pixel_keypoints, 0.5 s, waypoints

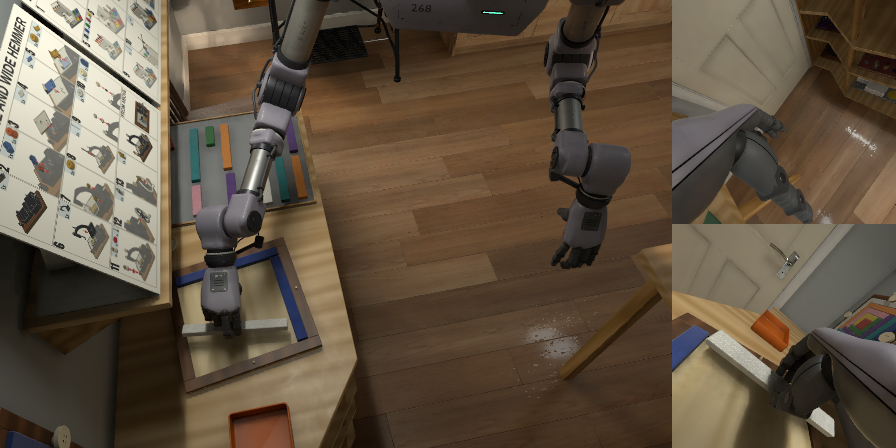R -217 215 1093, -2 78 62, 13 62 -77, 21, tips 16 27 124, 22 64 125, 5 63 125, -12 41 60, -27 38 55. L 500 29 1138, 8 21 97, 12 -97 20, 96, tips 15 12 123, 26 -105 124, 5 -106 125, -16 -106 122, -40 -102 103. Base. Camera 1881, -3 -57 -82

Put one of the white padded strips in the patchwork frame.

R395610486402665478405679488t499505499i500497499m500498499r500500500l500500500 L743501500 B500500500
